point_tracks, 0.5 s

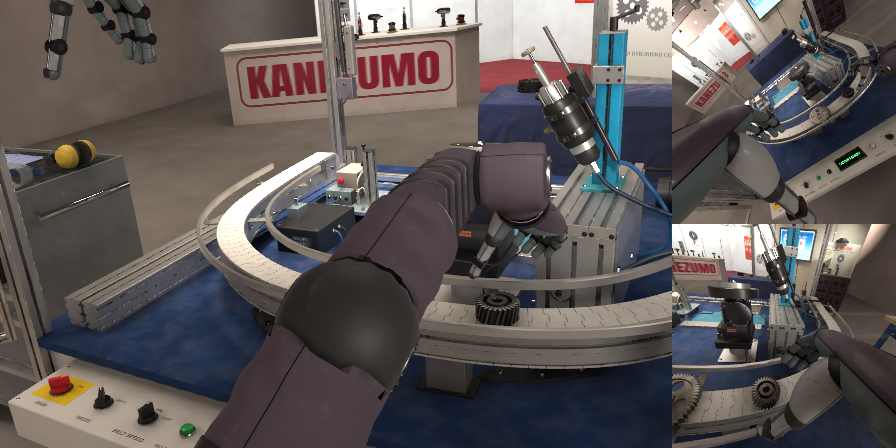R 239 46 959, -17 67 72, 77 -37 52, 90, tips 15 -10 140, 21 95 141, 4 95 141, -12 96 136, -27 98 121. L -264 -185 740, 9 93 35, -49 34 -80, 114, tips 15 24 137, 21 -109 141, 4 -109 140, -13 -110 136, -28 -111 118. Camera 670, -9 -93 -35
0: (530.0, 197.1, 0.872)
1: (474.0, 269.9, 0.931)
2: (522.1, 239.9, 0.988)
3: (0.015, -0.010, 0.140)
4: (0.021, 0.095, 0.141)
5: (0.004, 0.095, 0.141)
6: (-0.012, 0.096, 0.136)
7: (-0.027, 0.098, 0.121)
10: (76.9, -56.0, 0.698)
11: (50.8, 68.4, 0.686)
12: (143.9, 51.2, 0.794)
13: (0.015, 0.024, 0.137)
14: (0.021, -0.109, 0.141)
15: (0.004, -0.109, 0.140)
16: (-0.013, -0.110, 0.136)
17: (-0.028, -0.111, 0.118)

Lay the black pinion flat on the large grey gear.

0: (532.8, 226.2, 0.913)
1: (475.9, 289.0, 0.979)
2: (524.3, 260.0, 1.032)
4: (0.021, 0.094, 0.141)
6: (-0.013, 0.095, 0.136)
10: (76.9, -55.7, 0.699)
11: (50.9, 68.6, 0.687)
12: (144.0, 51.3, 0.794)
